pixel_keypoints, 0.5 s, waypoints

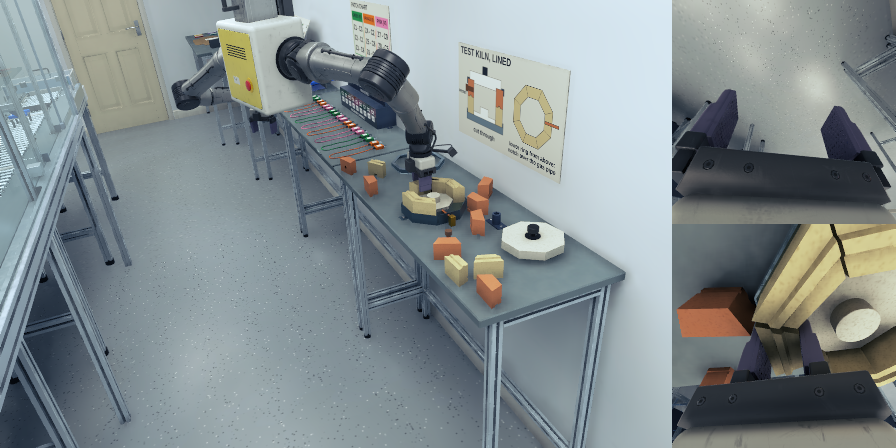R 272 -124 1682, 12 87 48, 32 42 -85, 32. L -328 -432 2447, 11 87 48, 88 13 -46, 94. Base. Camera 1636, -12 -87 -48

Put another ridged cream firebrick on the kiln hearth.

R583386499580434502588445496 L423320500 B500500500
